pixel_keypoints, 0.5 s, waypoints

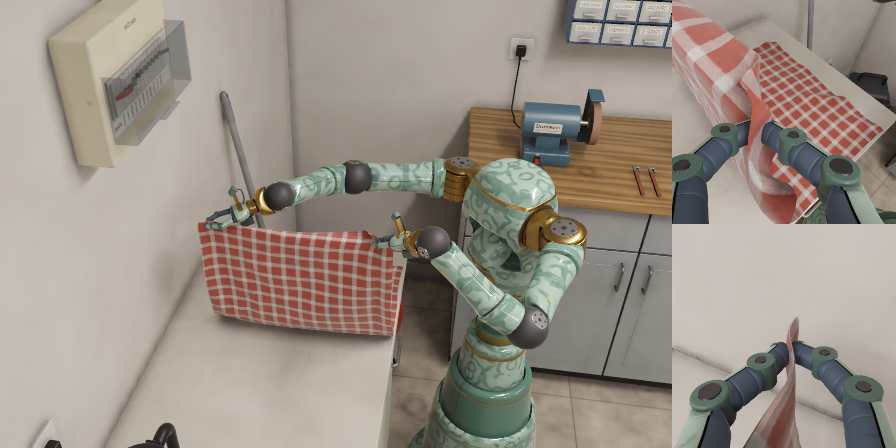R -289 2 1614, -92 38 -9, -30 -55 78, 0, tips 0 -1 96, 0 6 98. L 100 34 1560, -54 -2 84, 79 -36 49, 0, tips 0 -7 94, 0 -13 96. Camera 2169, -1 -81 -58

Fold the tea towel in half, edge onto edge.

R421470500t500519487i500472480 L579525500t500488490i500524487
